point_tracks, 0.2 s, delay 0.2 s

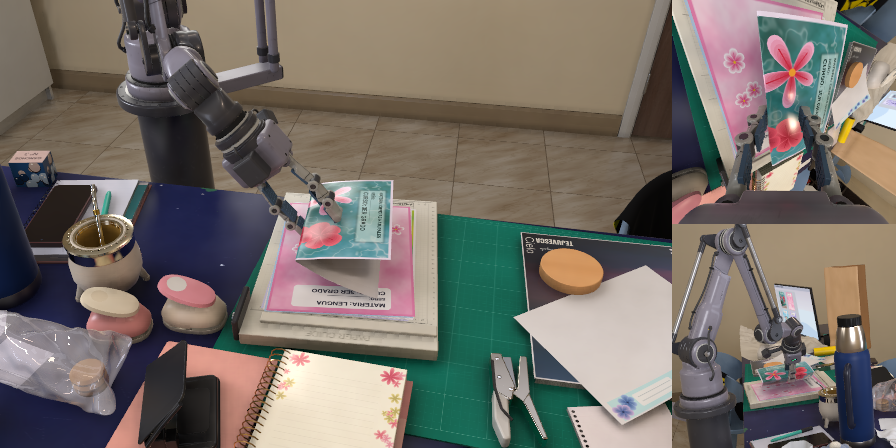R -27 -9 876, 62 67 41, 78 -45 -43, 41. Camera 602, -1 -81 -59
0: (256.7, 153.1, 0.827)
1: (298.3, 226.2, 0.889)
2: (332.5, 205.9, 0.863)

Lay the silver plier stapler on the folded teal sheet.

0: (256.8, 153.0, 0.827)
1: (292.7, 229.5, 0.893)
2: (338.8, 202.2, 0.858)
